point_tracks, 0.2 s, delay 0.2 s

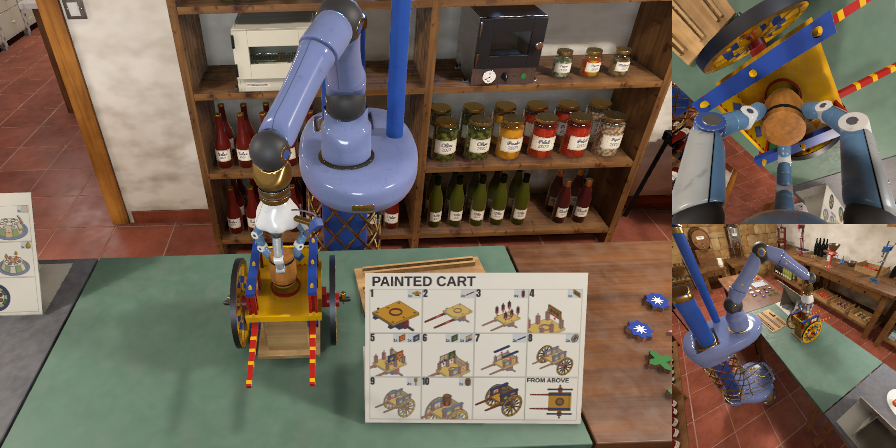R -112 69 1085, 3 80 60, -85 33 -40, 47, tips 0 -31 146, 27 15 146, -28 17 146. Base. Camera 937, -2 -80 -60
0: (275.7, 209.1, 1.013)
1: (295.4, 250.6, 1.098)
2: (266.6, 262.0, 1.071)
3: (0.000, -0.031, 0.146)
4: (0.027, 0.015, 0.146)
5: (-0.028, 0.017, 0.146)
base: (0.000, 0.000, 0.000)

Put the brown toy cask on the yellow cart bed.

0: (276.1, 211.3, 1.017)
1: (292.4, 254.0, 1.099)
2: (270.1, 262.7, 1.078)
3: (0.000, -0.017, 0.141)
4: (0.007, 0.004, 0.137)
5: (-0.008, 0.006, 0.137)
